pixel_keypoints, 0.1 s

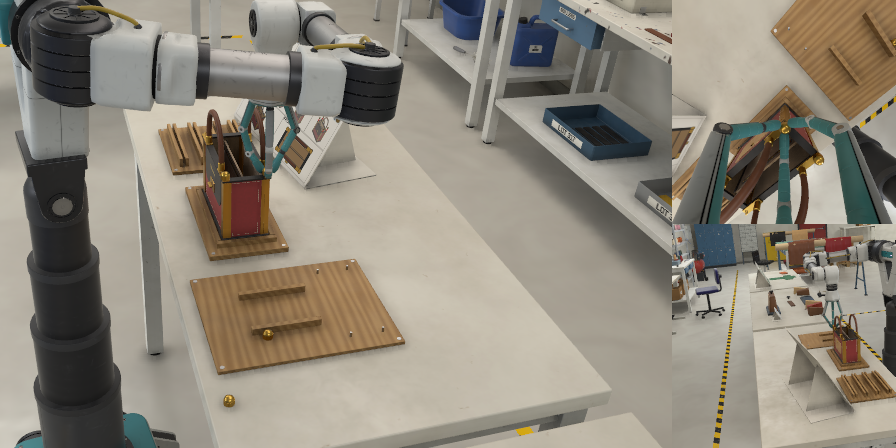R -132 -106 1573, -8 84 53, -82 25 -51, 13, tips 0 -12 198, 13 6 199, -11 7 199. Base. Camera 909, 8 -85 -53

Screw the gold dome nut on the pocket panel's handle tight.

R433332500436416496426417503t500500500i498500500m500499500 B500500500
